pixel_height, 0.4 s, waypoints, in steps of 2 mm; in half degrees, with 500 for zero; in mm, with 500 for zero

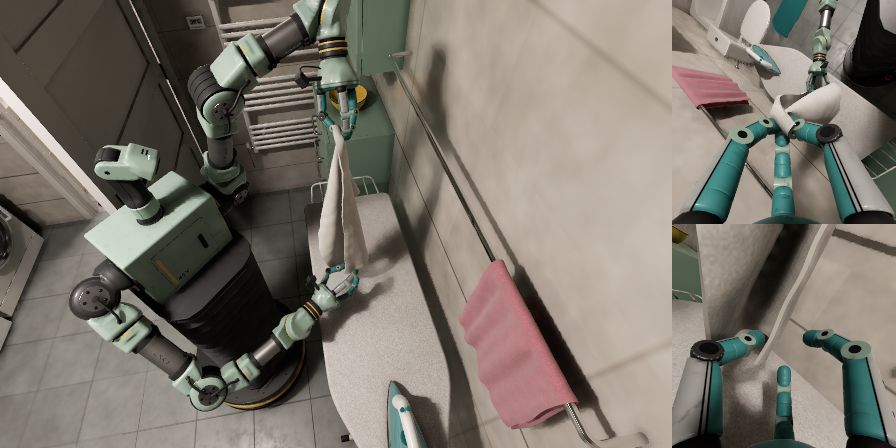R 5 975 528, 72 -9 69, 69 0 -72, 50, tips 0 -33 146, 28 17 146, -28 17 146. L -7 482 608, 8 85 -52, -95 23 22, 0, tips 0 8 147, 4 -7 147, -6 -6 148. Camera 2005, -4 80 60, 100 4 0

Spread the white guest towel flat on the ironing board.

R350273515500500500501i500499500m500499500 L342132761500500500540t500471480i469522471m534522468
